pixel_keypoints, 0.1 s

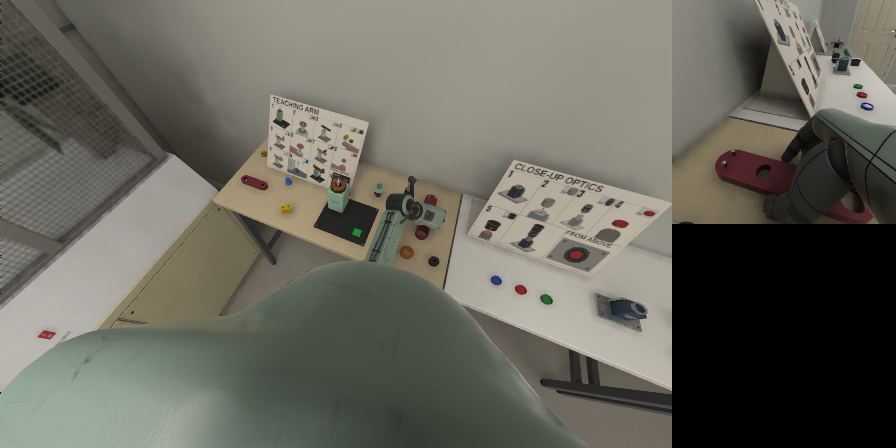R 371 -41 906, 22 -2 98, 92 35 -20, 32, tips 20 21 149, 20 91 150, 8 53 90, -13 48 80. Base. Head 16 60. Camera 785, 0 -50 -87

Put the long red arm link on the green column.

R596482500585481499594486501t500505500i500493500m500499499r500499499 B500500500
